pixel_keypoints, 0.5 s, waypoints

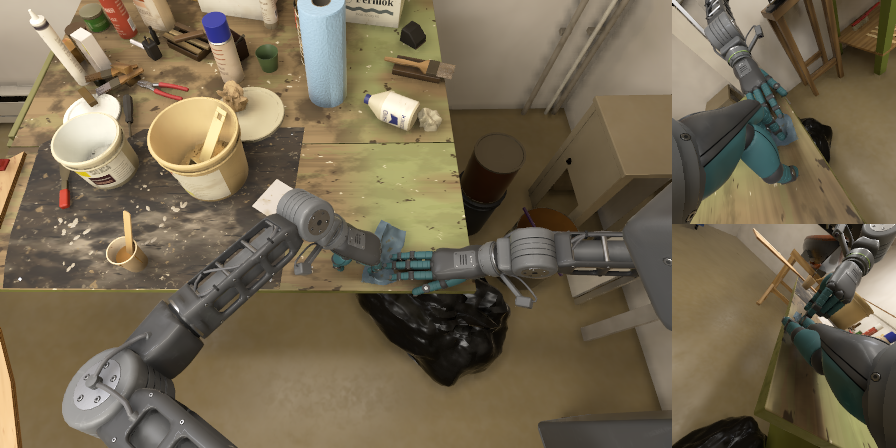R 213 121 858, -14 35 93, -99 -12 -10, 34, tips 55 104 74, 27 148 89, 3 159 94, -17 147 94. L 41 91 816, -6 44 90, -100 -7 -3, 30, tips 15 -16 124, 15 -78 126, 7 -44 75, -10 -40 66. Base. Camera 1587, -4 -46 -89

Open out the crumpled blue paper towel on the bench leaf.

R619565512608588508592585513t500500500i501492511m505476523r500492510 L526528486505561487532565488t500500500i501501499m500500499r500500499 B500500500
